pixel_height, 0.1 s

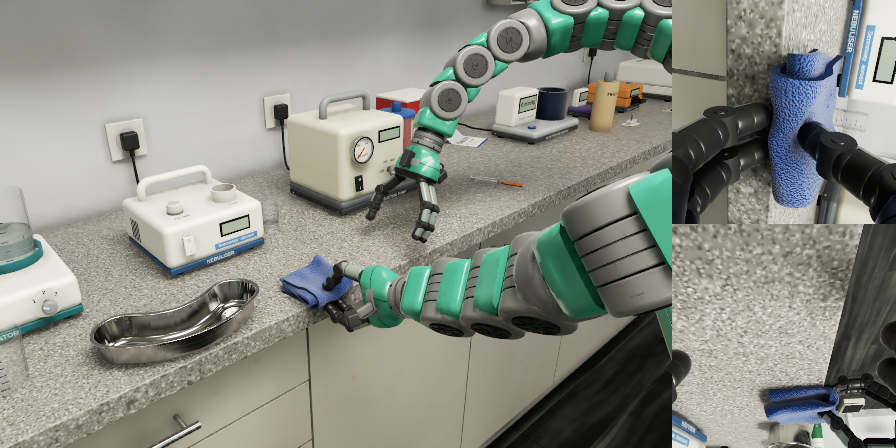R 103 416 932, -38 86 -33, 64 -1 -76, 110, tips 0 -64 145, 12 63 147, -12 63 146. L -14 463 752, -66 38 65, -26 -93 27, 15, tips 0 17 146, 12 -16 147, -12 -15 147. Camera 473, -1 41 91, 100 2 0

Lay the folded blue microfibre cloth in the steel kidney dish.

Rt500500500m500500500 L332293013500500500485t500494500i500505500m500505500
